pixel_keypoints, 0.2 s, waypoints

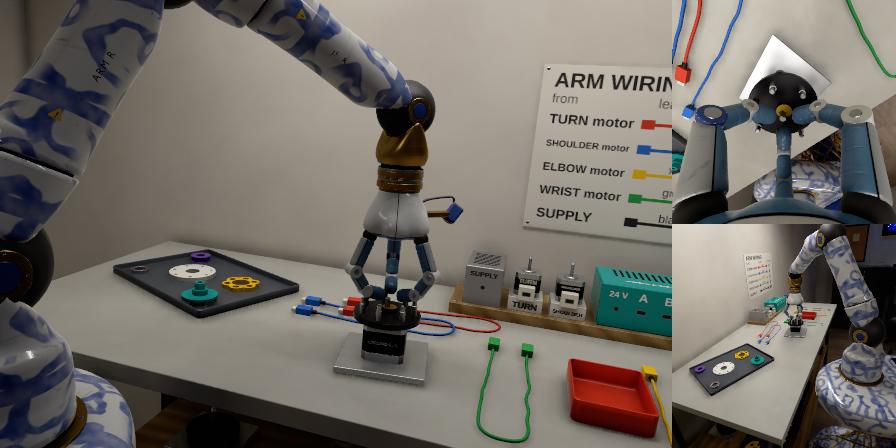R 74 100 754, -6 98 21, -11 21 -97, 21, tips 0 -18 132, 16 9 132, -16 9 132. Base. Camera 346, 6 -98 -21

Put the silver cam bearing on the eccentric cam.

R561458494554581492554594497t500501500i500500500m500500500 B500500500
